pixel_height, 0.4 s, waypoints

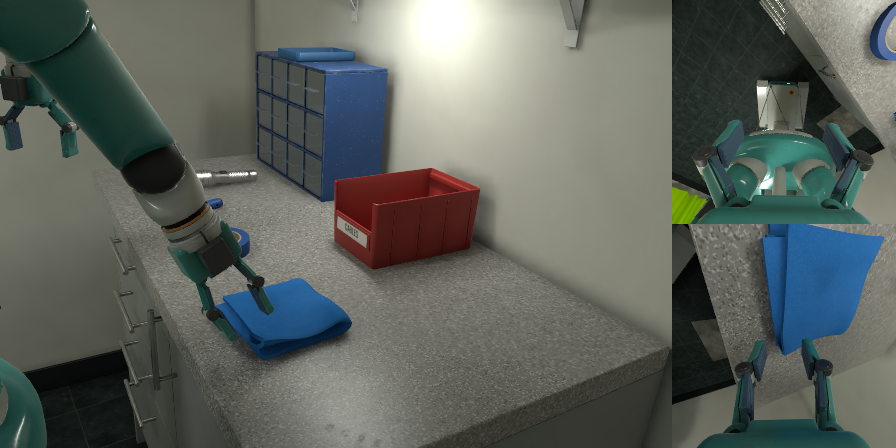R -103 398 661, 43 90 8, 74 -40 55, 45. L -469 262 923, 0 100 0, 96 0 -27, 96. Camera 454, 1 37 93, 100 -4 0

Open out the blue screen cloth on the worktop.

R258323033 L042152192
